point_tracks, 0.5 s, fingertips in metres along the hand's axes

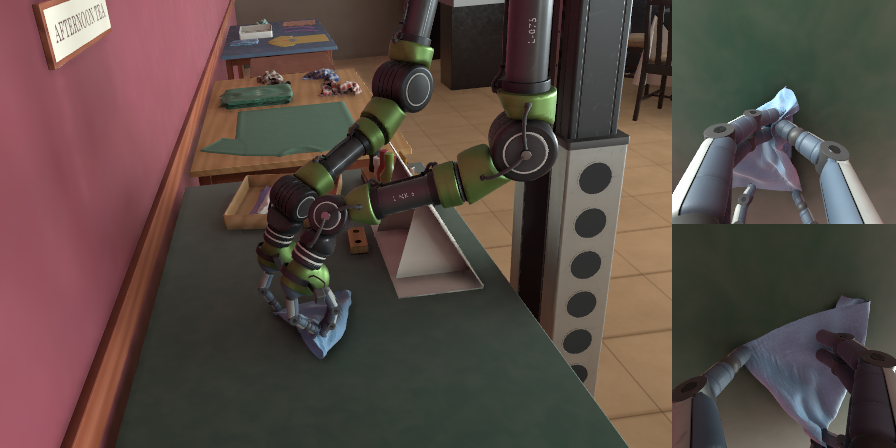R -84 162 1356, 30 86 42, 95 -31 -4, 72, tips 0 -46 145, 12 43 147, -12 43 147. L -41 201 1205, 14 89 43, -94 25 -22, 0, tips 0 -1 143, 12 -14 146, -12 -18 145. Base. Camera 743, -7 -90 -42
0: (276.9, 251.5, 1.305)
1: (275.7, 304.7, 1.358)
2: (316.2, 291.5, 1.354)
3 thumb: (0.000, -0.046, 0.145)
4 index: (0.012, 0.043, 0.147)
5 middle: (-0.012, 0.043, 0.147)
10: (303.2, 274.3, 1.154)
11: (308.4, 329.7, 1.203)
12: (318.3, 326.7, 1.207)
13 thumb: (0.000, -0.001, 0.143)
14 index: (0.012, -0.014, 0.146)
15 middle: (-0.012, -0.018, 0.145)
base: (0.000, 0.000, 0.000)

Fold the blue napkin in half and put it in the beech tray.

0: (271.5, 253.9, 1.303)
1: (267.3, 306.3, 1.358)
2: (309.1, 297.7, 1.344)
3 thumb: (0.000, -0.048, 0.145)
10: (294.3, 275.8, 1.152)
11: (299.9, 331.2, 1.201)
12: (309.9, 328.2, 1.205)
13 thumb: (0.000, -0.014, 0.135)
14 index: (0.012, 0.001, 0.141)
15 middle: (-0.012, -0.010, 0.142)
